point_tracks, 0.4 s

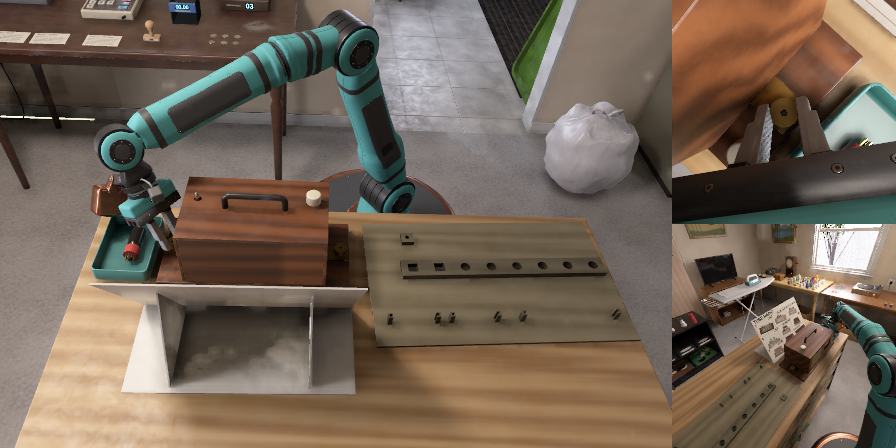R -351 34 1201, 32 82 47, -58 57 -59, 25. Camera 954, 5 -69 -72
0: (143.6, 191.5, 1.144)
1: (178.5, 232.9, 1.214)
2: (162.6, 245.3, 1.188)

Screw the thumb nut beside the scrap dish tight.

0: (147.5, 189.2, 1.149)
1: (182.6, 232.1, 1.216)
2: (158.8, 245.9, 1.186)
